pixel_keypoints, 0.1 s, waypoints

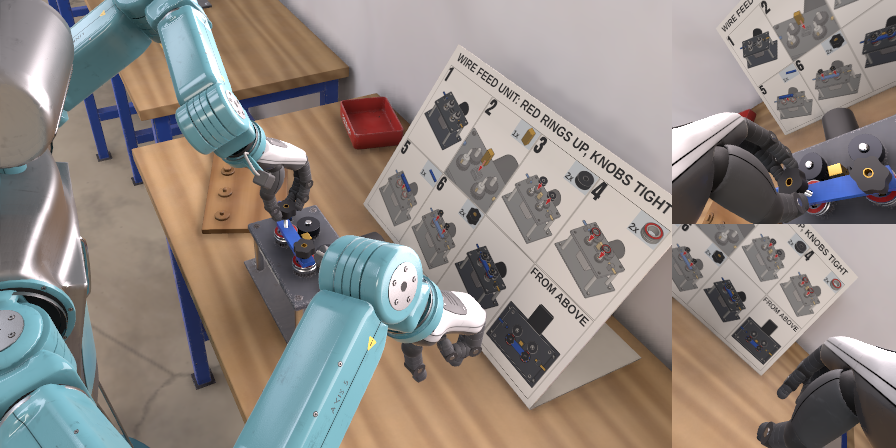R 115 157 716, -1 76 65, 90 -27 34, 18, tips 15 23 124, 15 70 125, 7 44 74. L -77 -25 961, -2 76 65, -63 50 -59, 22, tips 16 -28 124, 25 -66 125, 6 -66 125. Base. Camera 773, 2 -76 -65

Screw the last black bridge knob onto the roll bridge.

R614598498584717498616697500t500500500i500500500m500500500 L446374500442480505455467495t502480494i498510497m500508497 B500500500
